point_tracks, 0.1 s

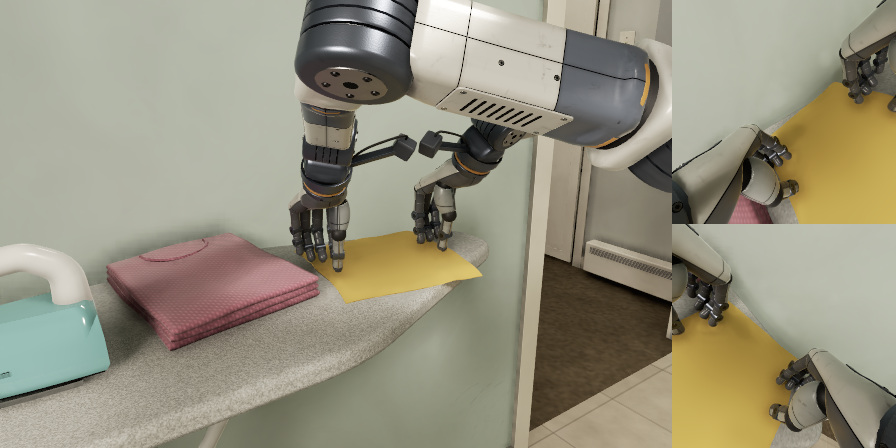R 156 22 832, 0 95 31, -47 -27 84, 29, tips 15 26 125, 23 69 128, 3 70 127, -14 71 125, -32 73 113. L -4 48 777, 8 94 33, 26 30 -92, 30, tips 15 -25 126, 22 -71 129, 3 -69 127, -14 -71 125, -31 -72 112. Camera 1196, -5 -95 -32
0: (436.9, 162.7, 0.795)
1: (442.1, 241.1, 0.812)
2: (422.9, 232.2, 0.853)
3: (0.015, 0.026, 0.125)
4: (0.023, 0.069, 0.128)
5: (0.003, 0.070, 0.127)
6: (-0.014, 0.071, 0.125)
7: (-0.032, 0.073, 0.113)
10: (325.5, 177.5, 0.737)
11: (336.8, 261.1, 0.755)
12: (328.4, 249.2, 0.800)
13: (0.015, -0.025, 0.126)
14: (0.022, -0.071, 0.129)
15: (0.003, -0.069, 0.127)
16: (-0.014, -0.071, 0.125)
17: (-0.031, -0.072, 0.112)

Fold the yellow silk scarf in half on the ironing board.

0: (436.9, 162.7, 0.795)
1: (450.5, 245.2, 0.794)
2: (415.6, 228.6, 0.870)
3: (0.015, 0.003, 0.124)
4: (0.021, 0.088, 0.126)
5: (0.004, 0.088, 0.126)
6: (-0.012, 0.090, 0.122)
7: (-0.028, 0.091, 0.109)
10: (325.5, 178.0, 0.737)
11: (340.7, 266.9, 0.736)
12: (325.3, 245.3, 0.818)
13: (0.015, -0.003, 0.124)
14: (0.021, -0.090, 0.125)
15: (0.004, -0.086, 0.126)
16: (-0.013, -0.089, 0.122)
17: (-0.028, -0.090, 0.109)
